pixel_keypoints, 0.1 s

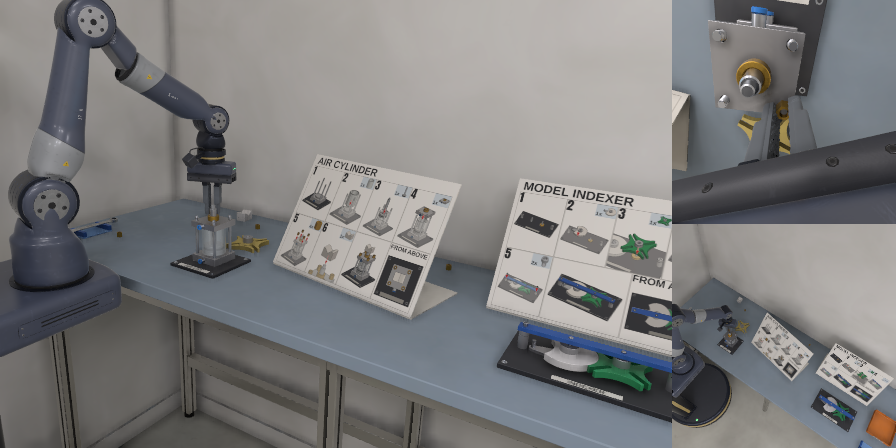R -310 -37 1404, -5 95 29, -99 -8 11, 12. Base. Camera 523, 5 -95 -30

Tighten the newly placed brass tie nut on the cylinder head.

R376406500380477498374476503 B500500500
